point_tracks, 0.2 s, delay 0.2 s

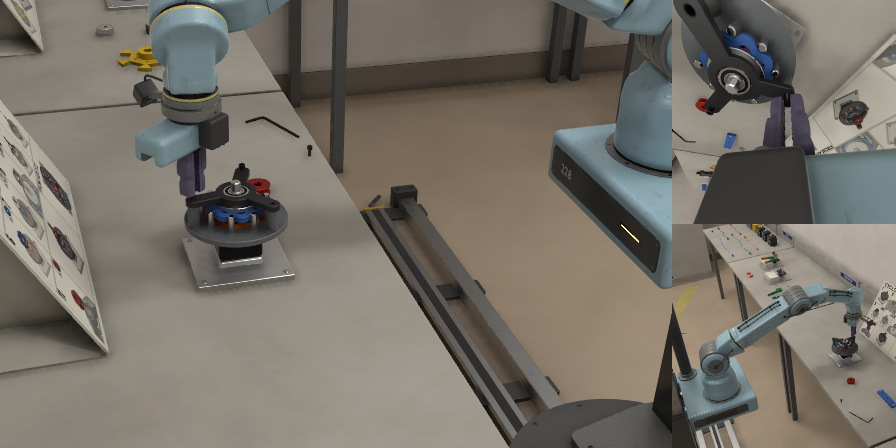R -169 -50 1334, -3 87 50, -55 40 -73, 7. Base. Camera 743, 2 -87 -49
0: (189.7, 87.3, 1.274)
1: (200.6, 176.6, 1.343)
2: (185.9, 185.1, 1.324)
base: (0.000, 0.000, 0.000)

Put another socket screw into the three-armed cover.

0: (189.9, 90.1, 1.276)
1: (200.2, 179.5, 1.345)
2: (186.6, 187.4, 1.326)
